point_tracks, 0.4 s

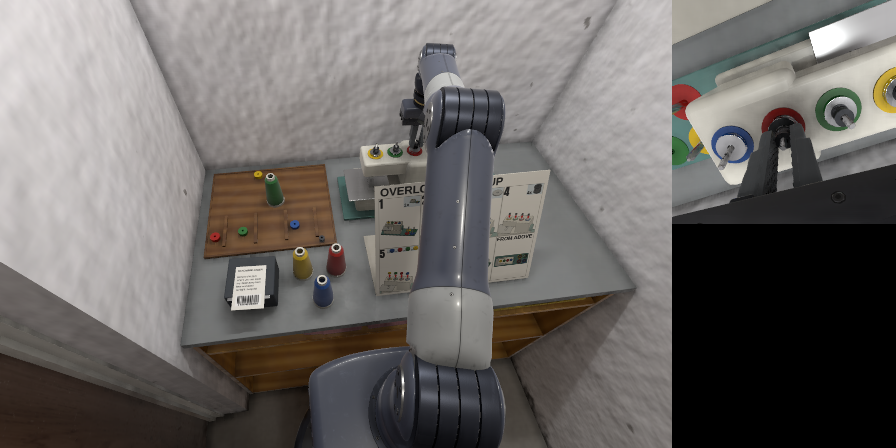R 221 -225 904, 0 59 81, -100 5 -3, 14. Base. Head -7 54. Camera 818, 0 -59 -81
0: (425.1, 102.2, 0.807)
1: (421.7, 140.7, 0.905)
2: (409.3, 141.2, 0.903)
base: (0.000, 0.000, 0.000)
head: (-0.127, 0.942)

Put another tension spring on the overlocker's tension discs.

0: (424.7, 103.8, 0.811)
1: (418.8, 142.0, 0.908)
2: (411.5, 142.3, 0.907)
head: (-0.126, 0.941)
